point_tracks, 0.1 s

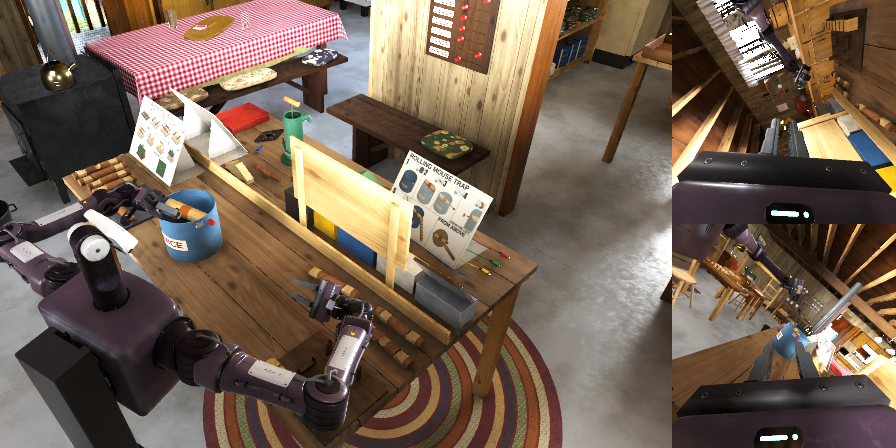R -113 186 1487, -86 -30 40, 34 -94 2, 32. L -496 -33 1594, 86 30 -40, 24 46 86, 12. Base. Camera 1339, -1 -78 -63
0: (331.4, 303.0, 1.438)
1: (292.6, 296.2, 1.486)
2: (298.7, 279.3, 1.487)
10: (146.4, 201.2, 1.642)
11: (176.8, 214.7, 1.607)
12: (171.6, 209.8, 1.580)
base: (0.000, 0.000, 0.000)

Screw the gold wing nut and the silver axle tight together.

0: (328.8, 303.2, 1.432)
1: (289.9, 296.4, 1.480)
2: (296.0, 279.4, 1.481)
10: (143.3, 201.5, 1.636)
11: (172.8, 214.1, 1.596)
12: (169.4, 211.0, 1.579)
base: (0.028, 0.059, -0.002)
